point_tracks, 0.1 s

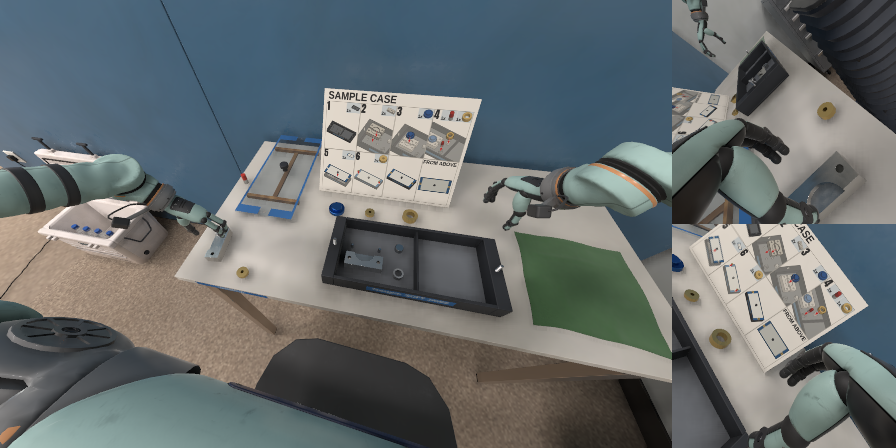R 345 -27 477, 2 60 80, -9 -80 59, 62, tips 13 2 105, 18 76 105, 4 76 105. L -331 22 582, 3 59 81, -100 -2 5, 57, tips 12 -5 104, 18 -74 106, 3 -74 106. Base. Head 14 49. Camera 1399, -2 -59 -80
0: (536.6, 165.3, 0.380)
1: (507.6, 225.9, 0.453)
2: (487.6, 196.5, 0.501)
3: (0.013, 0.002, 0.105)
4: (0.018, 0.076, 0.105)
5: (0.004, 0.076, 0.105)
10: (180.8, 200.5, 0.485)
11: (193.4, 231.4, 0.584)
12: (222.2, 231.9, 0.580)
13: (0.012, -0.005, 0.104)
14: (0.018, -0.074, 0.106)
15: (0.003, -0.074, 0.106)
base: (0.000, 0.000, 0.000)
head: (0.249, 0.849)

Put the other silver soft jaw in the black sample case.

0: (536.7, 165.3, 0.380)
1: (507.6, 226.0, 0.453)
2: (487.6, 196.5, 0.501)
3: (0.013, 0.002, 0.104)
4: (0.018, 0.077, 0.106)
5: (0.004, 0.077, 0.105)
10: (179.8, 201.5, 0.487)
11: (192.4, 231.5, 0.586)
12: (221.1, 232.5, 0.583)
